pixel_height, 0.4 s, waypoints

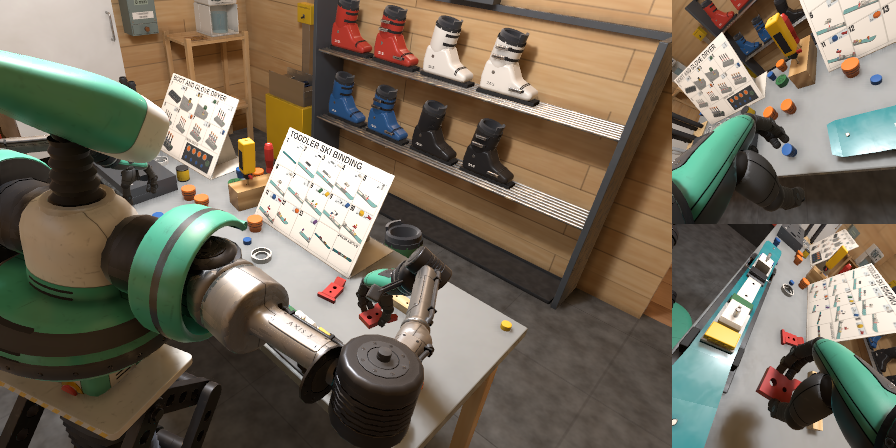R 117 695 714, 0 100 2, -55 -1 83, 33, tips 15 23 124, 24 71 125, 6 71 125, -10 42 56, -22 42 51. L -491 645 1080, -1 100 0, -39 0 -92, 63, tips 15 -8 125, 24 -85 125, 6 -86 126, -10 -40 66, -22 -39 60. Base. Camera 817, 3 55 83, 100 -5 0

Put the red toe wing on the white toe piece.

R364308123499449500485t502519495i499490498m500490497r500500500l500500500 L140194171t500500500i500501500m500501500l500500500
